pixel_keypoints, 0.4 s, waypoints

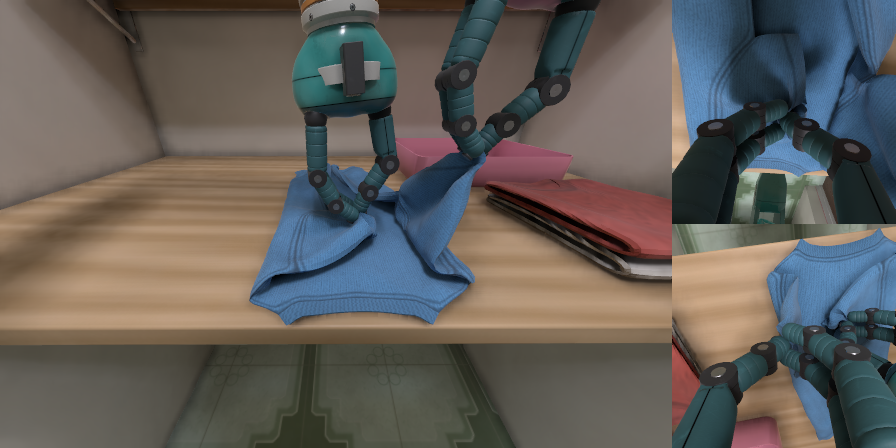R 121 -74 194, -12 88 46, -99 -14 1, 0, tips 0 -4 146, 12 7 148, -12 3 146. L 20 -24 250, 11 88 46, 98 -16 8, 0, tips 0 5 146, 12 -5 147, -12 -6 148. Base. Head 2 28. Camera 950, 0 -88 -47

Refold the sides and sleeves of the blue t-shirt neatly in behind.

R725099497654370498630364498t500508496i500492496m500497499 L512300543532479535515485534t500486494i500510496m500512495 B499500500 E500500
